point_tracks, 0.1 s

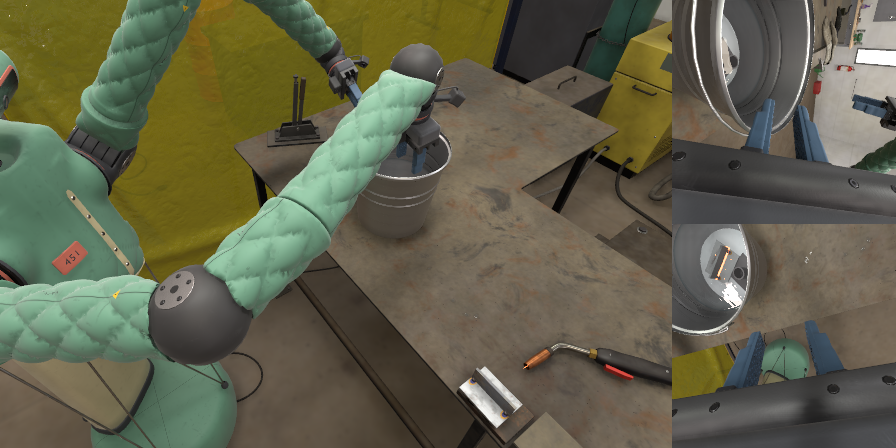R 151 -134 855, 9 56 82, 49 70 -53, 45. L 72 -315 1123, 48 86 -18, 4 -23 -97, 22. Camera 1824, -2 -70 -72
0: (411.9, 112.9, 0.757)
1: (399.1, 148.8, 0.873)
2: (417.3, 168.0, 0.838)
10: (340.3, 71.8, 1.144)
11: (362.5, 102.9, 1.102)
12: (360.9, 110.6, 1.143)

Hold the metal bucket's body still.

0: (421.7, 111.1, 0.790)
1: (408.1, 145.8, 0.906)
2: (426.6, 163.9, 0.872)
10: (332.6, 77.5, 1.171)
11: (357.3, 102.1, 1.116)
12: (356.1, 111.8, 1.155)
